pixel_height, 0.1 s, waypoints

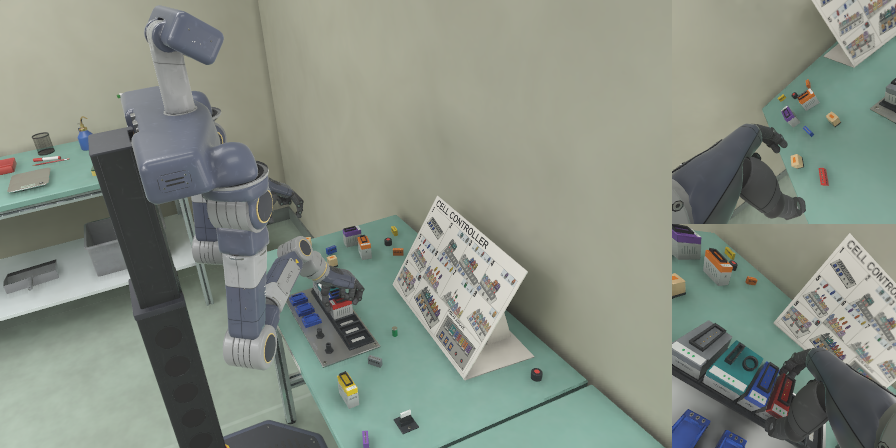R -72 928 1224, -1 100 0, 93 1 38, 60, tips 14 7 124, 24 82 125, 6 81 125, -10 43 56, -22 42 51. L -244 835 1579, 0 100 0, -95 0 -30, 74, tips 15 -2 124, 24 -91 125, 6 -91 125, -10 -40 66, -21 -40 59. Base. Camera 986, -5 49 87, 100 9 0

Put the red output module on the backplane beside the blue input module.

R341299066500500499516t501492500i500510500m500510500r500499504l501499503 L284215151500500500501t500501500i500500500m500500500r500500499l500500500 B501500500
